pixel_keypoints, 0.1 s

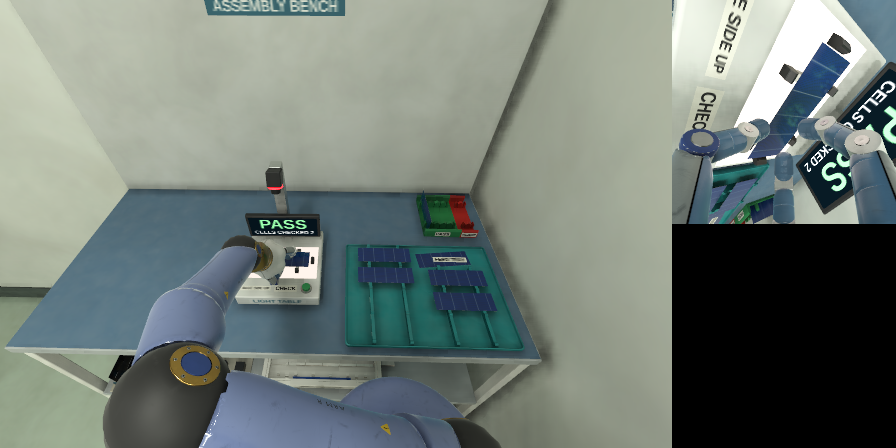R -150 99 811, 11 16 98, 1 -99 16, 30, tips 0 -23 147, 20 11 147, -20 11 146. Base. Head 0 46. Camera 737, 0 -70 -72

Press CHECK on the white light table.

R414549524439569514440536516t500498500i501501500m498501500 B500500500 E500500
